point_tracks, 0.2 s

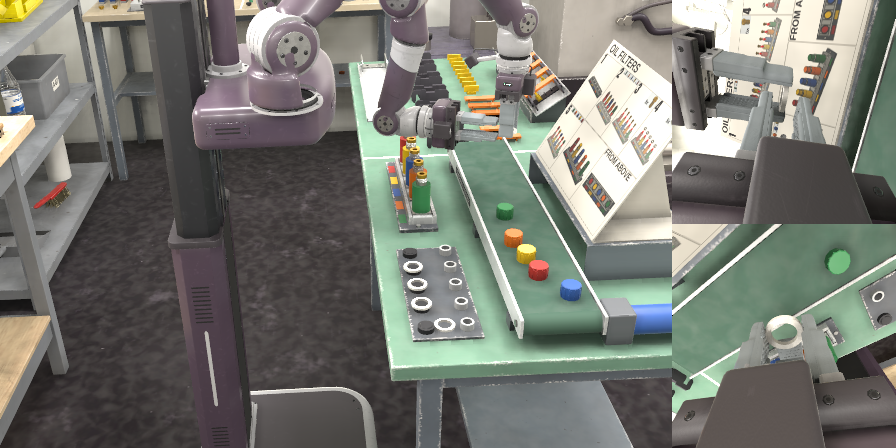R 357 -200 1620, 3 88 47, -37 45 -81, 35. L 325 -198 1634, 93 15 -34, 4 88 47, 24. Base. Camera 1683, -4 -88 -47
0: (511.9, 70.3, 1.563)
1: (509.8, 122.1, 1.642)
2: (504.6, 131.3, 1.597)
10: (434.8, 122.2, 1.675)
11: (490.0, 137.8, 1.645)
12: (491.2, 118.2, 1.624)
base: (0.000, 0.000, 0.000)

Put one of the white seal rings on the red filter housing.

0: (511.6, 70.1, 1.563)
1: (507.9, 124.9, 1.628)
2: (506.1, 128.2, 1.612)
10: (418.0, 115.8, 1.692)
11: (471.8, 133.4, 1.666)
12: (474.1, 113.8, 1.647)
